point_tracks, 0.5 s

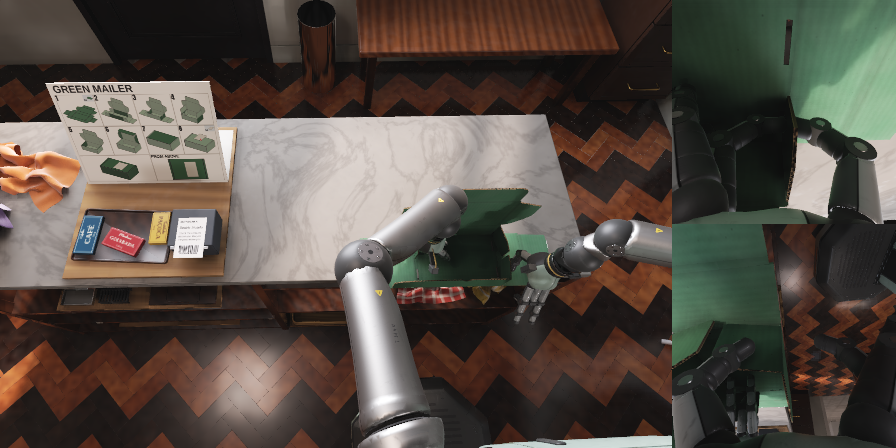R 473 155 1070, -25 39 89, 1 92 -40, 59, tips 0 -39 137, 23 101 131, 0 38 138, -23 101 131. L 226 74 1139, -8 34 94, -100 -2 -8, 0, tips 0 12 128, 23 -89 140, 0 -4 130, -23 -86 142. Base. Camera 1940, 1 -40 -92
0: (545.5, 268.4, 0.964)
1: (510.4, 267.2, 1.086)
2: (516.1, 296.3, 1.054)
3: (0.000, -0.039, 0.137)
4: (0.023, 0.101, 0.131)
5: (0.000, 0.038, 0.138)
6: (-0.023, 0.101, 0.131)
10: (427.7, 236.0, 1.027)
11: (411.7, 249.3, 1.139)
12: (418.6, 249.4, 1.140)
13: (0.000, 0.012, 0.128)
14: (0.023, -0.089, 0.140)
15: (0.000, -0.004, 0.130)
16: (-0.023, -0.086, 0.142)
base: (0.000, 0.000, 0.000)

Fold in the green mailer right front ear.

0: (522.2, 276.3, 0.963)
1: (489.7, 273.9, 1.085)
2: (494.8, 303.7, 1.053)
3: (0.000, -0.040, 0.137)
4: (0.023, 0.104, 0.128)
5: (0.000, 0.037, 0.138)
6: (-0.023, 0.103, 0.129)
10: (428.0, 238.8, 1.037)
11: (410.0, 251.9, 1.147)
12: (416.8, 252.1, 1.150)
13: (0.000, -0.004, 0.118)
14: (0.023, -0.084, 0.142)
15: (0.000, 0.021, 0.110)
16: (-0.023, -0.088, 0.140)
